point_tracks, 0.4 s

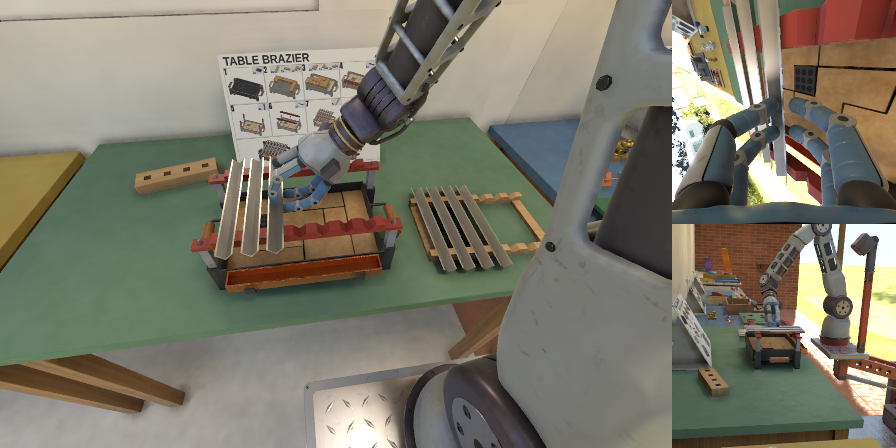R -100 -55 506, -72 53 46, 68 41 60, 11, tips 18 -13 146, 18 13 147, -18 13 147, -18 -13 146. Base. Camera 503, 0 -65 -76
0: (326.9, 152.7, 0.451)
1: (275.3, 189.9, 0.496)
2: (288.4, 197.7, 0.515)
3: (0.018, -0.013, 0.146)
4: (0.018, 0.013, 0.147)
5: (-0.018, 0.013, 0.147)
6: (-0.018, -0.013, 0.146)
base: (0.000, 0.000, 0.000)

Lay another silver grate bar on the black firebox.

0: (342.1, 144.5, 0.440)
1: (287.9, 183.2, 0.485)
2: (300.9, 191.5, 0.504)
4: (0.018, 0.014, 0.147)
6: (-0.018, -0.013, 0.147)
